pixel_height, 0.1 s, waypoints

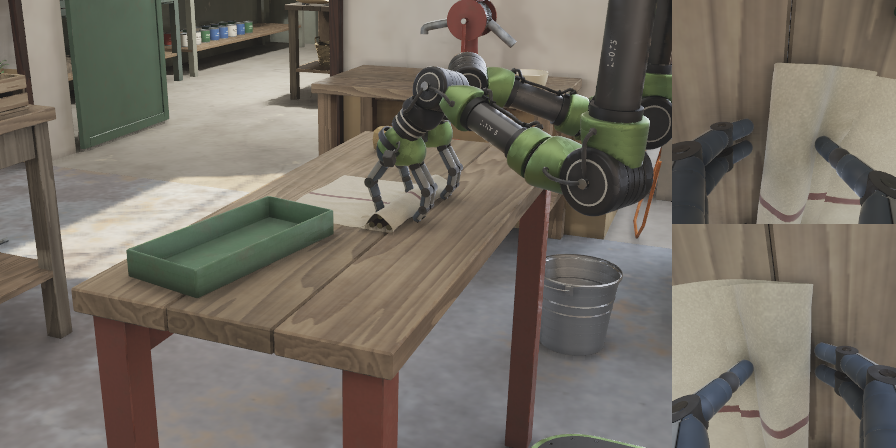R 178 489 1626, 0 100 0, 90 0 -43, 59, tips 0 -39 145, 12 38 147, -12 38 147. L 114 489 1490, 0 100 0, -90 0 43, 59, tips 0 39 145, 12 -37 147, -12 -38 147. Base. Camera 511, 0 33 94, 100 1 0

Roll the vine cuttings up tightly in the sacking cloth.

R426187021501500502494t500504500i500497500m500497500 L399209021502500502494t500496500i500503500m500503500 B500500500
